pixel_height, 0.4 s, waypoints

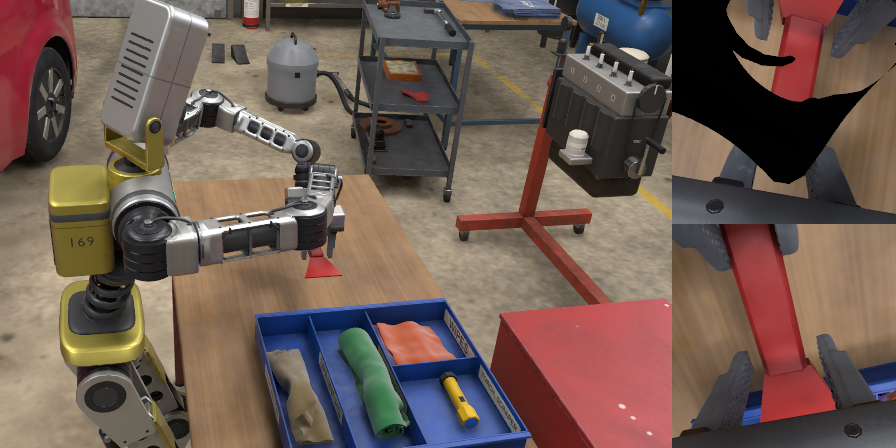R 27 984 1607, -1 100 5, 98 0 22, 52. L 7 982 1688, 11 88 -46, -98 0 -22, 31. Base. Camera 1130, 4 49 87, 100 -7 0

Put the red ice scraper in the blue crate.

R315253143500500500493 L309234148500500500493
